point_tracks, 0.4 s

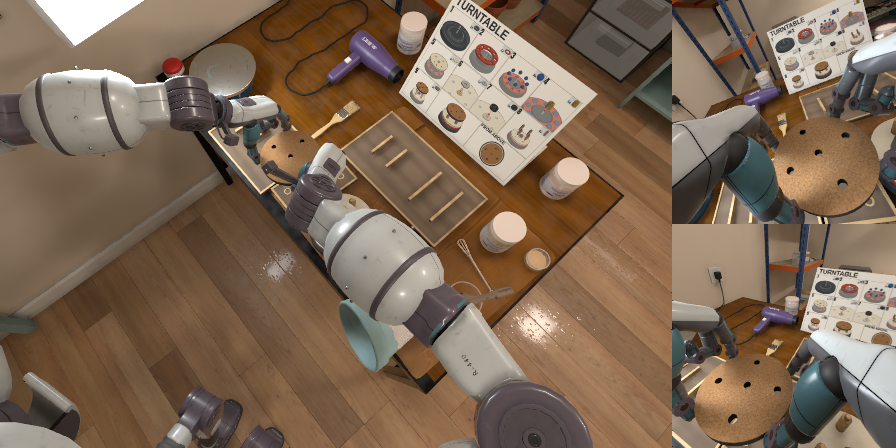R -59 -128 884, -35 2 93, 64 -73 26, 60, tips 19 2 154, 20 110 155, 9 56 78. L -157 -201 917, 14 43 89, -63 73 -26, 59, tips 20 -3 154, 20 -108 155, 9 -56 79. Base. Camera 1695, -1 -34 -94
0: (327.0, 159.9, 0.772)
1: (299.0, 180.9, 0.874)
2: (321.0, 157.7, 0.895)
3: (0.019, 0.002, 0.154)
4: (0.020, 0.110, 0.155)
5: (0.009, 0.056, 0.078)
10: (255.7, 107.0, 0.810)
11: (260.7, 152.5, 0.906)
12: (282.3, 131.0, 0.927)
13: (0.020, -0.003, 0.154)
14: (0.020, -0.108, 0.155)
15: (0.009, -0.056, 0.079)
base: (0.000, 0.000, 0.000)

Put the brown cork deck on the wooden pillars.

0: (335.7, 167.7, 0.763)
1: (308.5, 186.0, 0.867)
2: (326.2, 166.5, 0.884)
3: (0.026, 0.011, 0.155)
4: (0.021, 0.105, 0.156)
5: (0.009, 0.055, 0.079)
10: (263.7, 116.3, 0.798)
11: (270.5, 159.3, 0.897)
12: (288.0, 141.2, 0.913)
13: (0.024, -0.009, 0.154)
14: (0.021, -0.098, 0.155)
